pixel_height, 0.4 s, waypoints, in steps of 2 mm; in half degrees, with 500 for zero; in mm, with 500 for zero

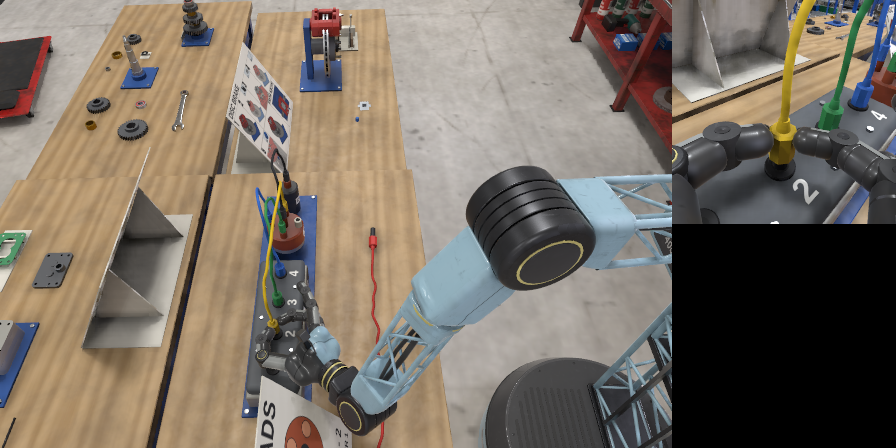R -163 940 511, -68 21 70, 71 -3 70, 14, tips 0 -20 158, 30 95 176, 0 17 161, -30 94 176. Camera 1928, -3 77 64, 100 3 0

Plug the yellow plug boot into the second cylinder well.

R274327487500500500486t500514492i500500500m500478487r500501500
